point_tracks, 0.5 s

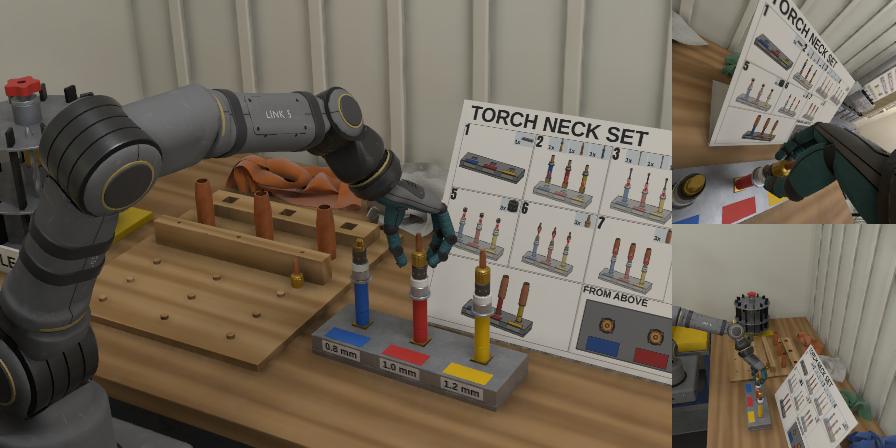R 98 39 1353, 3 90 43, 98 -10 15, 23, tips 13 21 104, 18 57 105, 3 57 106. Base. Camera 792, -5 -89 -45
0: (416.4, 163.5, 1.301)
1: (398.5, 257.2, 1.350)
2: (433.2, 253.3, 1.356)
3: (0.013, 0.021, 0.104)
4: (0.018, 0.057, 0.105)
5: (0.003, 0.057, 0.106)
base: (0.000, 0.000, 0.000)

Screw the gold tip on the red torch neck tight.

0: (416.0, 160.8, 1.294)
1: (418.6, 261.0, 1.328)
2: (416.9, 244.1, 1.367)
3: (0.013, 0.021, 0.105)
